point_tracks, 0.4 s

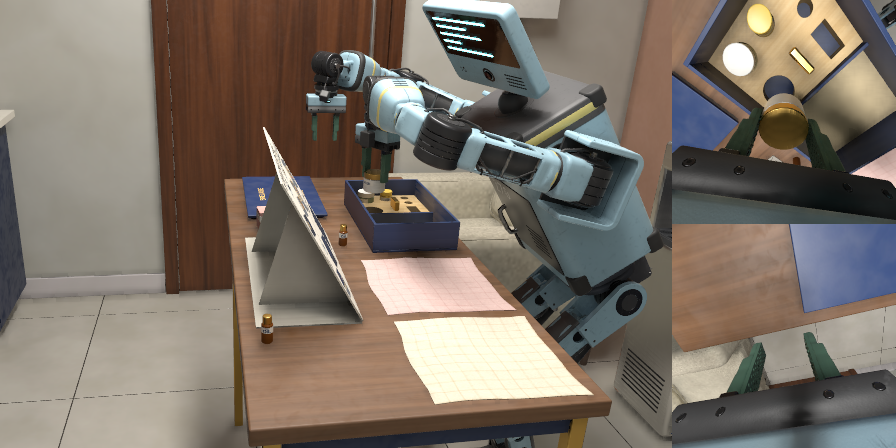R -33 -259 1970, -4 94 35, -98 2 -18, 48. L 97 -122 1656, -4 94 34, 66 28 -70, 53. Base. Camera 589, 4 -94 -35
0: (325.3, 94.3, 1.928)
1: (335.1, 135.2, 1.976)
2: (312.2, 135.1, 1.964)
10: (377.1, 126.1, 1.615)
11: (384.6, 177.4, 1.631)
12: (364.1, 170.5, 1.682)
base: (0.000, 0.000, 0.000)

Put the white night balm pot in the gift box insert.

0: (325.2, 94.3, 1.928)
1: (335.1, 135.1, 1.976)
2: (312.2, 135.1, 1.964)
10: (375.7, 136.7, 1.637)
11: (381.5, 186.7, 1.656)
12: (364.3, 180.6, 1.700)
